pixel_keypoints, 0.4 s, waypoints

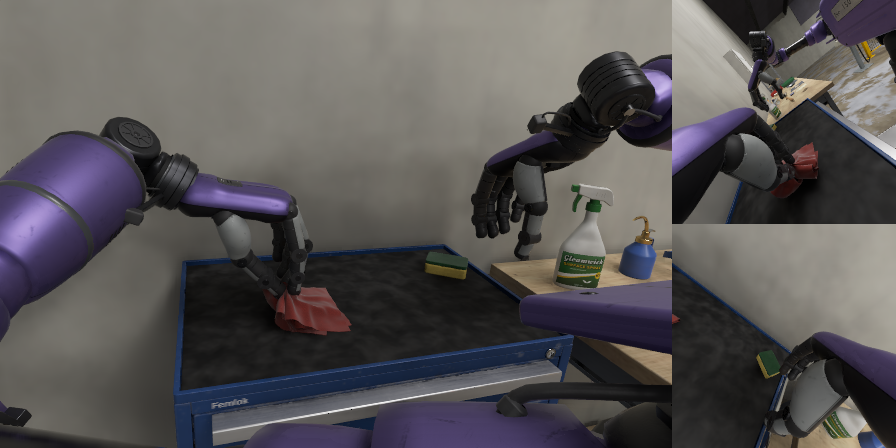R 343 26 903, -6 94 32, -29 -33 90, 90, tips 26 24 218, 37 140 219, 7 140 219, -22 141 213, -48 145 191. L -93 107 793, 27 87 42, -91 37 -18, 0, tips 26 -71 217, 37 -95 220, 7 -89 219, -22 -88 212, -49 -92 191. Camera 431, 5 -95 -32

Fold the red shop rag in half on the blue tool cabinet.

R676432500684533497648503503t500500500i500500500m500500500r500500500l500501500 L403531501431613503441605501t502475491i499514494m501507496r500500500l500500500
